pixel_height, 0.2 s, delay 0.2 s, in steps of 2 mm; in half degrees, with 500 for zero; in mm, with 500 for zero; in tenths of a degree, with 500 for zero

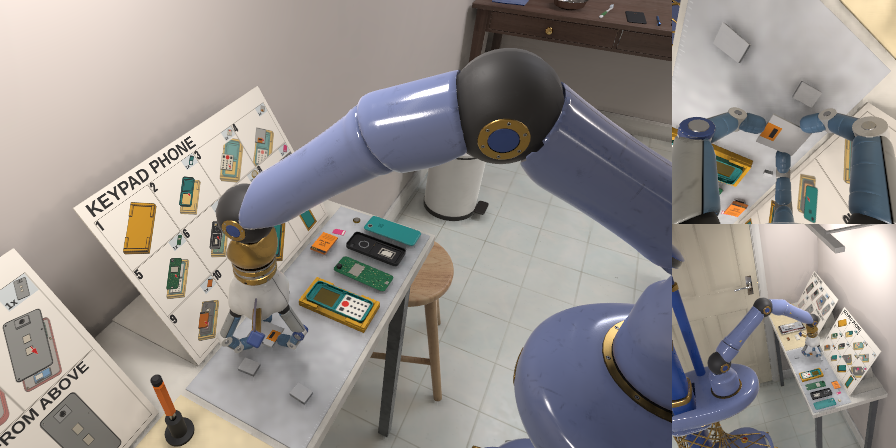R -116 633 465, -1 100 0, -91 -1 42, 42, tips 0 -30 132, 25 13 133, -25 13 133. Base. Camera 1467, -1 65 76, 100 1 0

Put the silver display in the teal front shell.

R286316420500502500485t500502499i496498499m505498499 B500500500
